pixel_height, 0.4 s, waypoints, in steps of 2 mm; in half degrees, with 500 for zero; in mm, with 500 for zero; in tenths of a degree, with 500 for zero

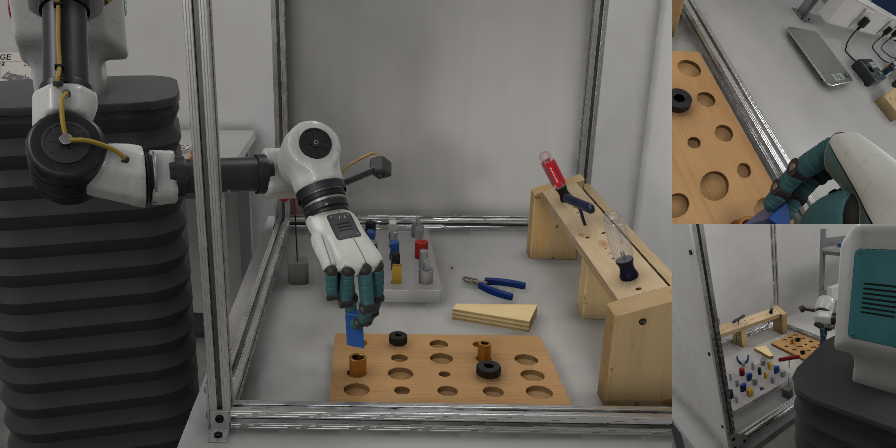R 26 435 923, 0 100 -1, 47 -1 -88, 8, tips 15 32 124, 24 54 125, 6 56 125, -9 40 60, -21 39 55. Base. Camera 1315, 0 32 95, 100 1 0

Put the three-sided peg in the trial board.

R357309444501499501492t501508498i499496498m500494498r500500497l500501497 B500500500
